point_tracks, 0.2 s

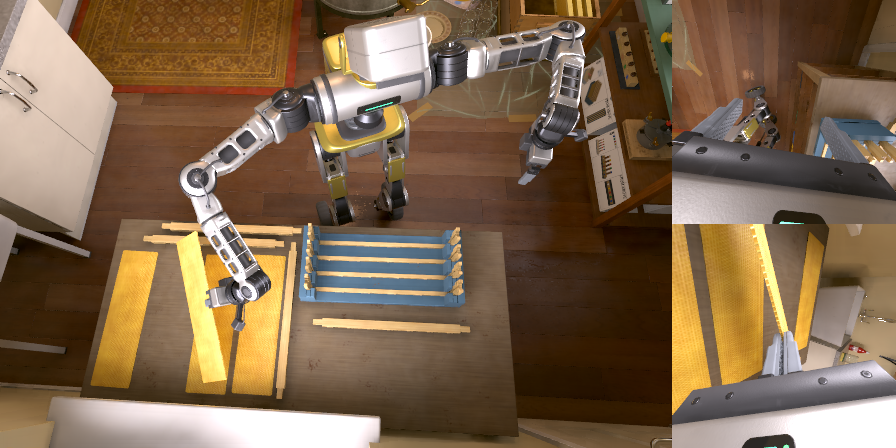R -349 218 1146, -72 32 62, -65 2 -76, 2. L 524 -173 1139, 4 33 94, -22 92 -31, 110. Base. Camera 1293, -5 -33 -94
0: (234.3, 292.0, 1.071)
1: (213.3, 300.4, 1.154)
2: (206.3, 301.8, 1.137)
10: (543.1, 138.0, 1.026)
11: (522.4, 181.6, 1.119)
12: (526.1, 140.4, 1.159)
base: (0.000, 0.000, 0.000)

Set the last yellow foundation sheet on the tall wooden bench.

0: (222.2, 298.4, 1.098)
1: (199.3, 304.6, 1.175)
2: (193.1, 305.1, 1.160)
10: (543.1, 138.1, 1.026)
11: (522.5, 181.6, 1.119)
12: (526.2, 140.4, 1.159)
